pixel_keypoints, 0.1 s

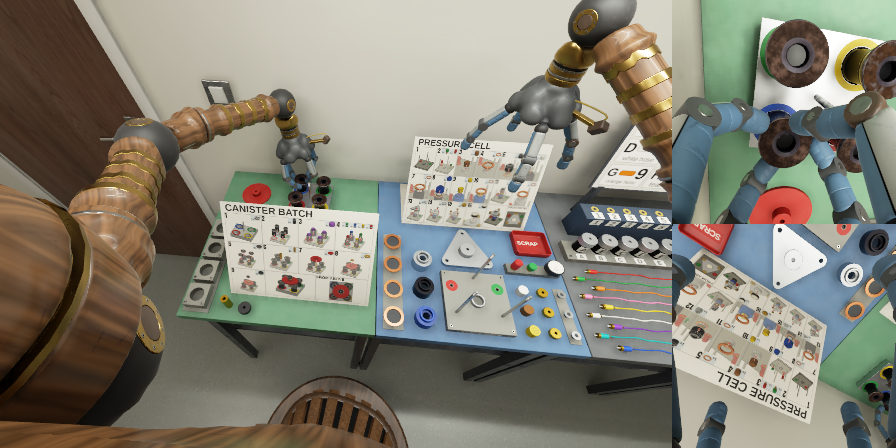R 425 -170 703, 0 57 82, -95 -25 18, 195, tips 0 -110 179, 109 0 179, 0 109 179, -109 0 179. L -116 -167 1073, 15 67 73, 70 44 -56, 36, tips 0 20 172, 25 -7 174, -16 -35 176, -36 12 179. Base. Camera 1715, 0 -57 -82

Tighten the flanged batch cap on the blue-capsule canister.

R703326502723407502629379502t500500500i500500500m500500500r500500500 L461398515471442517465435510t500488495i474507485m516532485r537488480 B500500500
